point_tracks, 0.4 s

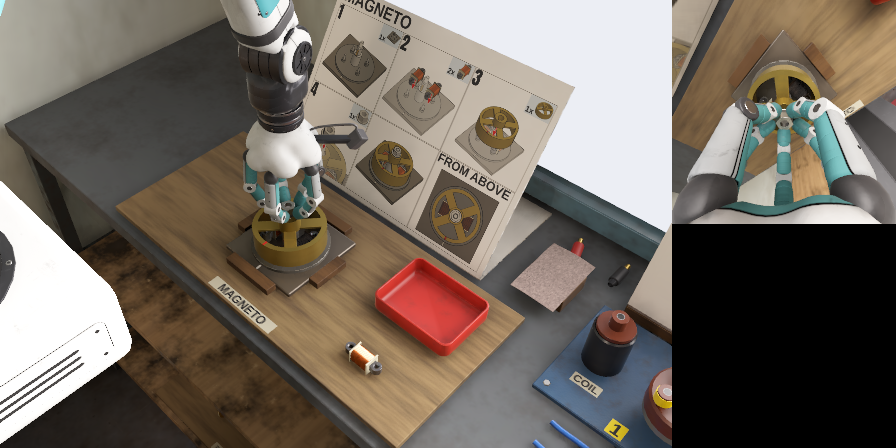R -69 -28 1035, 1 71 71, -81 42 -41, 21, tips 0 -19 147, 18 -6 146, 11 15 146, -11 15 147, -18 -6 147. Camera 817, -1 -70 -71
0: (281.5, 136.9, 0.950)
1: (299.0, 197.6, 1.043)
2: (274.6, 209.4, 1.026)
3: (0.000, -0.019, 0.147)
4: (0.018, -0.006, 0.146)
5: (0.011, 0.015, 0.146)
6: (-0.011, 0.015, 0.147)
7: (-0.018, -0.006, 0.147)

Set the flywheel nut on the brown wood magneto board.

0: (281.1, 137.2, 0.949)
1: (297.1, 198.7, 1.042)
2: (275.6, 209.0, 1.027)
3: (0.000, -0.015, 0.147)
4: (0.015, -0.005, 0.147)
5: (0.010, 0.013, 0.147)
6: (-0.008, 0.012, 0.147)
7: (-0.015, -0.005, 0.147)
